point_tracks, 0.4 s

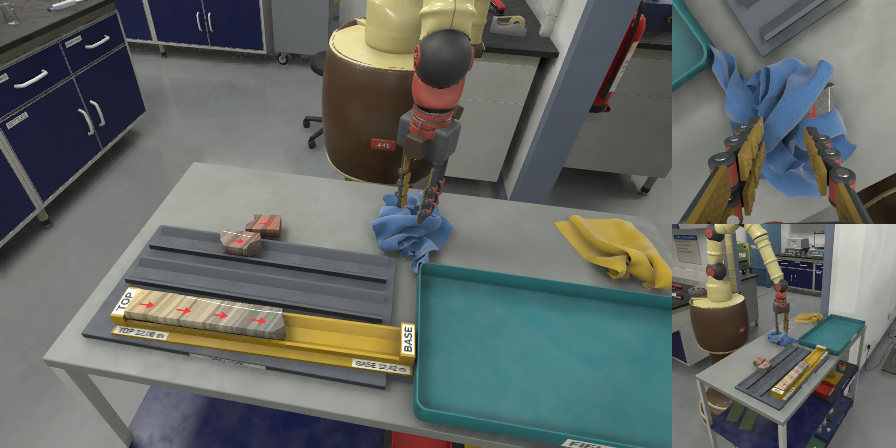R 150 -39 793, -3 74 68, -77 -45 46, 40. Base. Camera 583, 3 -74 -67
0: (423.9, 149.0, 0.712)
1: (426.8, 209.2, 0.780)
2: (400.2, 196.0, 0.807)
base: (0.000, 0.000, 0.000)

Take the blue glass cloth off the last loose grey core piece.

0: (429.5, 162.9, 0.721)
1: (431.7, 221.6, 0.788)
2: (405.1, 208.1, 0.815)
